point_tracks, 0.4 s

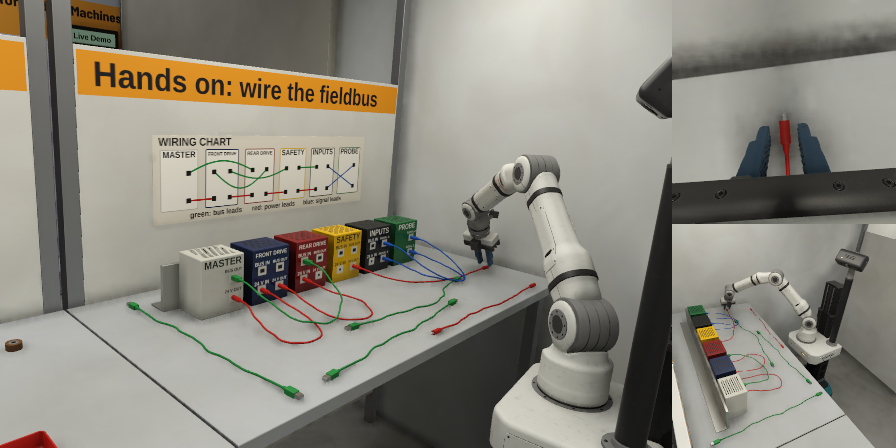R 518 128 1801, 29 81 51, 69 19 -69, 28. Base. Camera 510, 6 -98 -21
0: (479.0, 232.3, 1.740)
1: (478.0, 258.3, 1.818)
2: (490.3, 261.6, 1.785)
base: (0.000, 0.000, 0.000)

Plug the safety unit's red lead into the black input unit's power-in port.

0: (478.4, 235.1, 1.741)
1: (477.4, 260.9, 1.819)
2: (489.7, 264.3, 1.786)
